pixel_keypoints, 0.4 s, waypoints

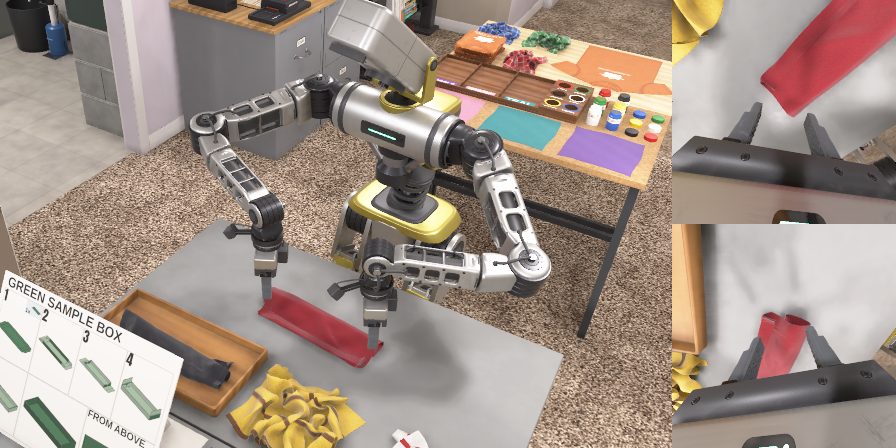R -155 136 1582, -4 78 63, 2 -63 78, 60. L 78 230 1477, -2 78 62, 2 -62 78, 60. Base. Camera 1952, 5 -80 -59

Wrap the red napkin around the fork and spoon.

R437524513428600512446570509 L541592515544636511530671513 B500500500
